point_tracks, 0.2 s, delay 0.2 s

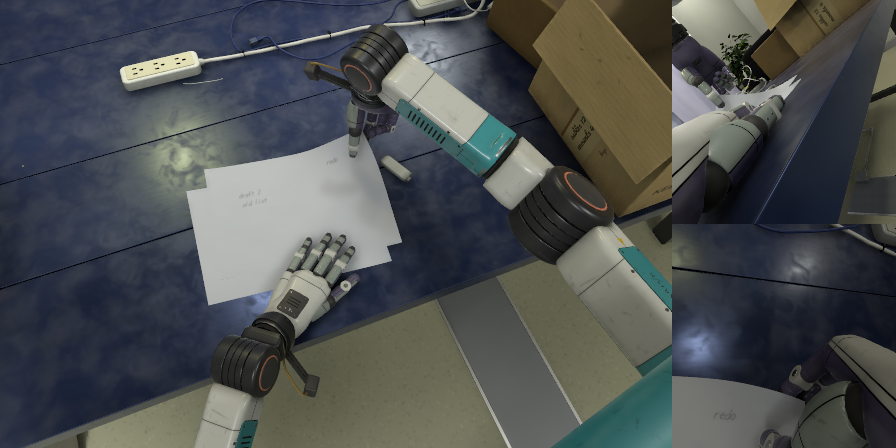R 35 -135 982, -17 78 60, 29 -54 79, 16, tips 15 32 122, 24 62 123, 6 64 123, -8 31 78, -18 33 70. L -23 122 957, 18 10 98, -46 89 0, 25, tips 55 -104 75, 27 -139 93, 4 -149 97, -17 -141 93, -40 -121 80. Camera 1596, 4 -47 -88
0: (370.4, 78.5, 0.910)
1: (352.7, 148.7, 0.968)
2: (358.3, 139.4, 0.997)
3: (0.015, 0.032, 0.122)
4: (0.024, 0.062, 0.123)
5: (0.006, 0.064, 0.123)
6: (-0.008, 0.031, 0.078)
7: (-0.018, 0.033, 0.070)
10: (303.7, 298.8, 0.840)
11: (314.6, 308.8, 0.957)
12: (327.1, 284.5, 0.957)
13: (0.055, -0.104, 0.075)
14: (0.027, -0.139, 0.093)
15: (0.004, -0.149, 0.097)
16: (-0.017, -0.141, 0.093)
17: (-0.040, -0.121, 0.080)

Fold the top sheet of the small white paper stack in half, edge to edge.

0: (371.1, 77.4, 0.908)
1: (354.3, 146.2, 0.971)
2: (357.9, 140.1, 0.990)
3: (0.015, 0.038, 0.122)
4: (0.024, 0.056, 0.122)
5: (0.006, 0.054, 0.123)
6: (-0.009, 0.031, 0.078)
7: (-0.018, 0.032, 0.071)
10: (303.7, 298.5, 0.842)
11: (314.4, 309.0, 0.959)
12: (326.6, 285.6, 0.960)
13: (0.055, -0.105, 0.075)
14: (0.027, -0.138, 0.094)
15: (0.004, -0.148, 0.099)
